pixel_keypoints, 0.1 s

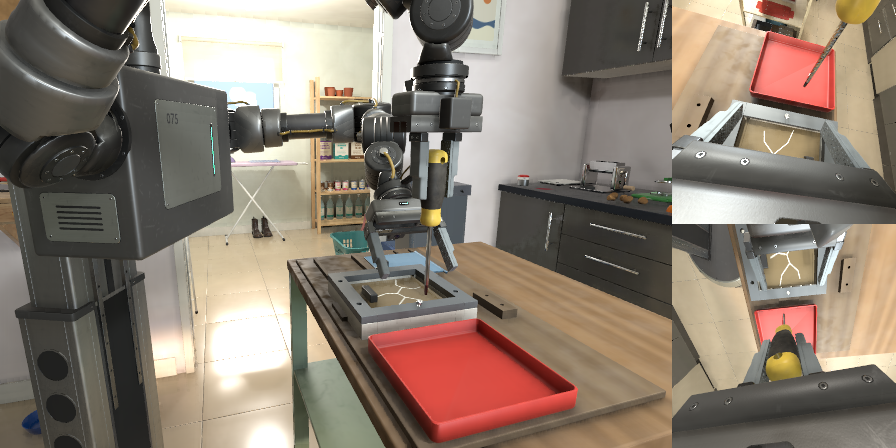R 129 -47 518, 0 97 23, 91 -10 40, 32. L 132 68 626, 20 84 -51, -96 6 -28, 110. Base. Camera 1216, 0 -97 -23

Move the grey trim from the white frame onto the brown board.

R606285408592440435609440391 L573456494563558542611551521 B500500500
